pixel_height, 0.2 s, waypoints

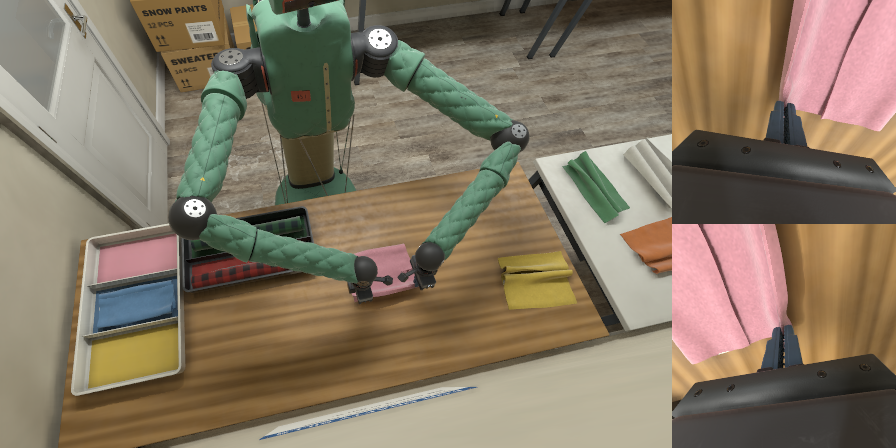R 93 1215 300, 3 99 -11, 22 -11 -97, 4. L 299 1215 346, 2 99 -11, -22 11 97, 4. Base. Camera 1272, 1 90 43, 100 -1 0

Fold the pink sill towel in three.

R358288075493500499501 L416276073493500498501 B500500500
